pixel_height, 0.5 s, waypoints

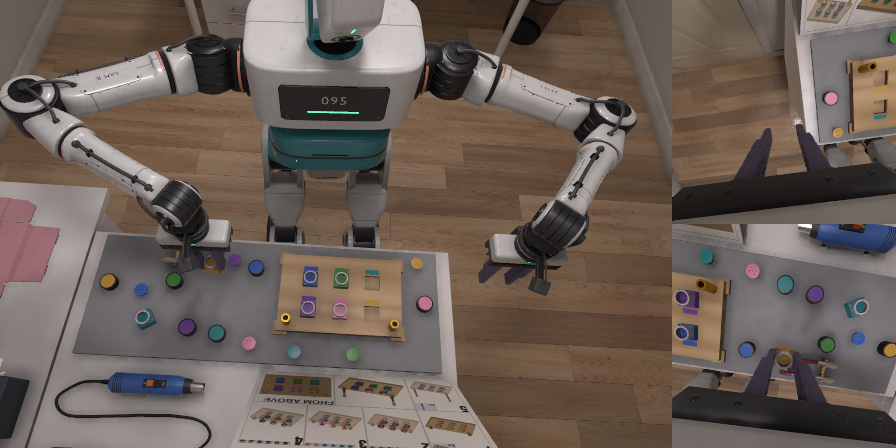R -229 898 333, 1 100 -3, -100 1 3, 33. L 380 858 297, 0 100 0, -100 0 5, 45. Base. Camera 989, 4 90 43, 100 -5 0

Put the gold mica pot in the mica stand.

R302288087498501496491 L495276131500500500499 B500500500
